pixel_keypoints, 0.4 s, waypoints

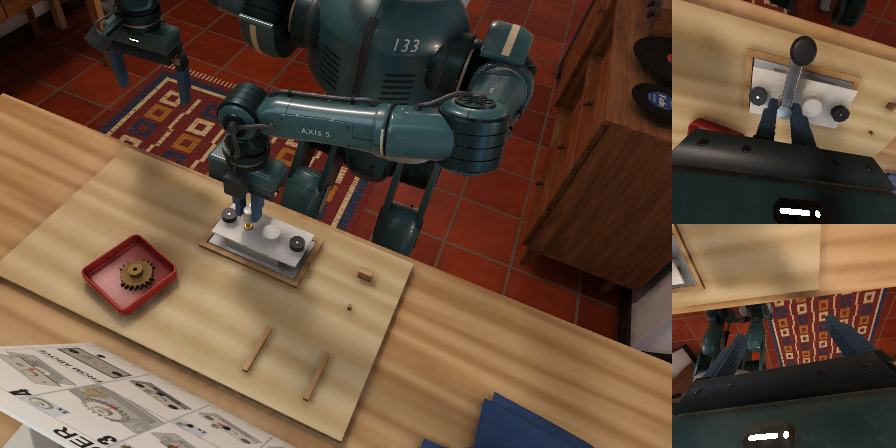R -322 -240 885, -11 63 77, -95 -29 11, 110. L -147 -22 843, -11 63 77, 91 37 -17, 19. Base. Camera 737, 11 -63 -77

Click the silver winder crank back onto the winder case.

L410403498417484501406478497 B500500500
